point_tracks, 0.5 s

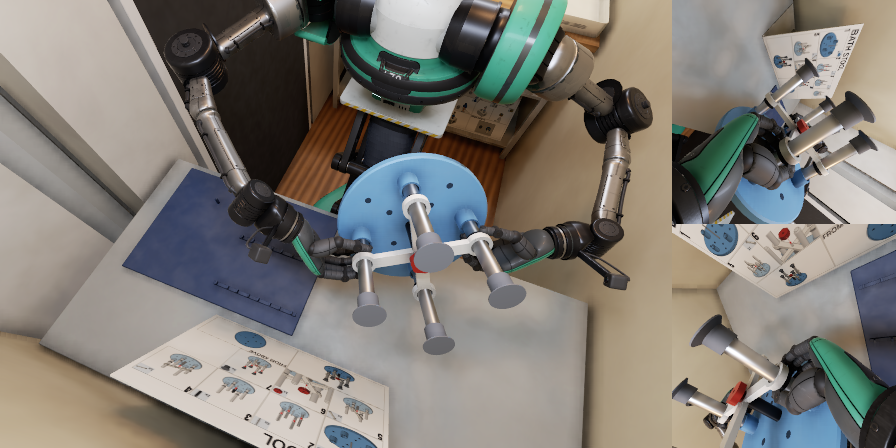R 50 63 612, 100 2 7, -6 80 60, 27, tips 14 25 124, 20 71 126, 4 63 124, -12 63 122, -28 65 109. L 247 28 586, -86 -41 -30, 51 -69 -52, 28, tips 13 -28 124, 20 -77 125, 4 -65 125, -13 -67 121, -27 -69 110. Base. Camera 804, 2 -45 -89
0: (296.2, 256.8, 0.603)
1: (363.9, 248.2, 0.598)
2: (361.1, 267.1, 0.626)
3: (0.014, 0.025, 0.124)
4: (0.020, 0.071, 0.126)
5: (0.004, 0.063, 0.124)
6: (-0.012, 0.063, 0.122)
7: (-0.028, 0.065, 0.109)
10: (524.7, 264.8, 0.621)
11: (487.2, 229.5, 0.573)
12: (467.1, 247.8, 0.598)
13: (0.013, -0.028, 0.124)
14: (0.020, -0.077, 0.125)
15: (0.004, -0.065, 0.125)
16: (-0.013, -0.067, 0.121)
17: (-0.027, -0.069, 0.110)
base: (0.000, 0.000, 0.000)

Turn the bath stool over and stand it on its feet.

0: (296.3, 242.6, 0.603)
1: (364.0, 242.7, 0.594)
2: (361.5, 251.4, 0.621)
3: (0.021, 0.058, 0.112)
4: (0.020, 0.047, 0.119)
5: (0.004, 0.060, 0.122)
6: (-0.012, 0.058, 0.120)
7: (-0.028, 0.062, 0.108)
10: (526.7, 264.2, 0.612)
11: (490.8, 237.9, 0.553)
12: (474.2, 245.6, 0.577)
13: (0.019, -0.058, 0.112)
14: (0.021, -0.058, 0.121)
15: (0.005, -0.056, 0.122)
16: (-0.012, -0.063, 0.120)
17: (-0.028, -0.067, 0.109)
